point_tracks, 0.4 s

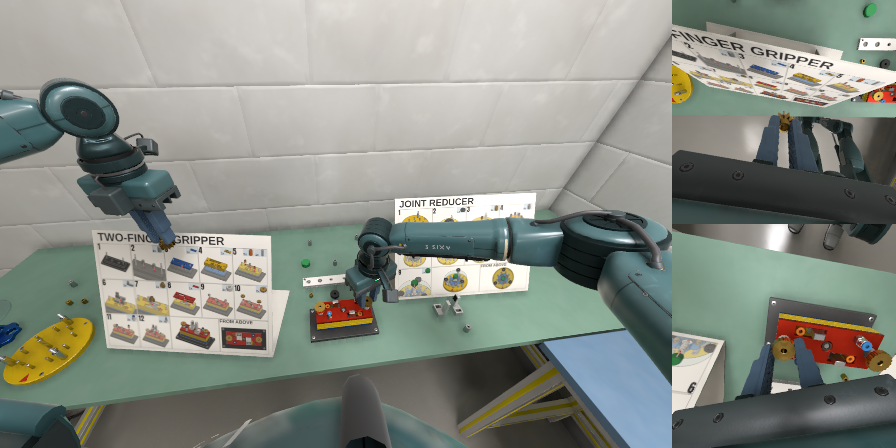R 79 189 564, 0 79 62, -87 30 -39, 26. L -316 21 406, 0 78 62, 100 6 -7, 12. Base. Head 5 38. Camera 596, 0 -79 -62
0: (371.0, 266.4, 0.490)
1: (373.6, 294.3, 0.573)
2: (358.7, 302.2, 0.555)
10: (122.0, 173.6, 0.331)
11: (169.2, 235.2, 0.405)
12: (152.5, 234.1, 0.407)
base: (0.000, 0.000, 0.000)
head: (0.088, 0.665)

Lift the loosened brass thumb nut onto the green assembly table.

0: (371.0, 266.1, 0.490)
1: (366.2, 294.5, 0.572)
2: (366.5, 301.5, 0.556)
10: (121.9, 173.6, 0.331)
11: (166.0, 235.0, 0.405)
12: (155.6, 234.3, 0.406)
